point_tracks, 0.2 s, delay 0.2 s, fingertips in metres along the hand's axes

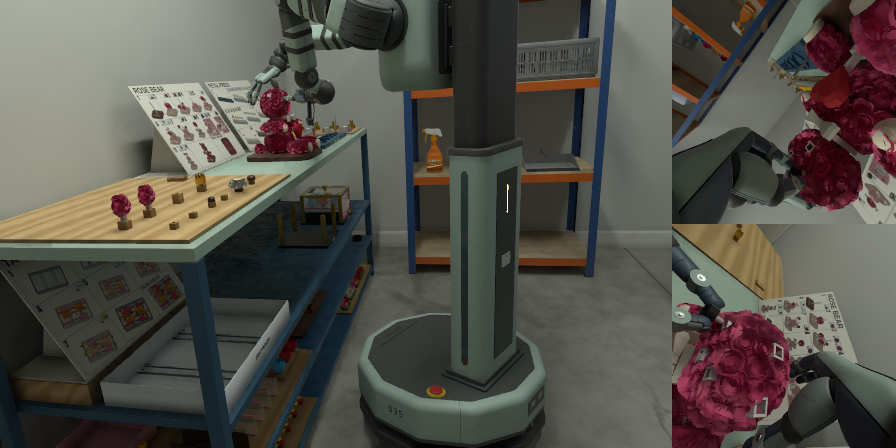R -238 -419 1684, -5 90 44, -83 21 -52, 81, tips 12 -11 103, 18 89 104, 4 89 105, -11 90 102. L -154 -410 1603, -90 -6 43, -42 29 -86, 4, tips 14 -26 104, 14 -49 106, 6 -37 53, -8 -37 47. Base. Camera 1026, -7 -96 -28
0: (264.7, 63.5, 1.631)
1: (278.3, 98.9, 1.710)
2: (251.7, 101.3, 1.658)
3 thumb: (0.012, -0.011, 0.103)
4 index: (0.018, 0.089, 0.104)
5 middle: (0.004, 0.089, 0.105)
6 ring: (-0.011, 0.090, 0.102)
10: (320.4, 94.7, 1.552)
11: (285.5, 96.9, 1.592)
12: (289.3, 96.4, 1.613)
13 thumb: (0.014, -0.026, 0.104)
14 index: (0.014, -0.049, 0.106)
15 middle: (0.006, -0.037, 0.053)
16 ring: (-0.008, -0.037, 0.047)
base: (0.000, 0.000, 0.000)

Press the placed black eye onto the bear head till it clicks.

0: (264.8, 63.4, 1.631)
1: (278.3, 98.9, 1.710)
2: (251.7, 101.2, 1.658)
3 thumb: (0.013, -0.010, 0.103)
10: (319.6, 94.6, 1.553)
11: (285.2, 96.7, 1.596)
12: (288.3, 96.3, 1.613)
13 thumb: (0.015, -0.034, 0.102)
14 index: (0.014, -0.040, 0.103)
15 middle: (0.006, -0.038, 0.053)
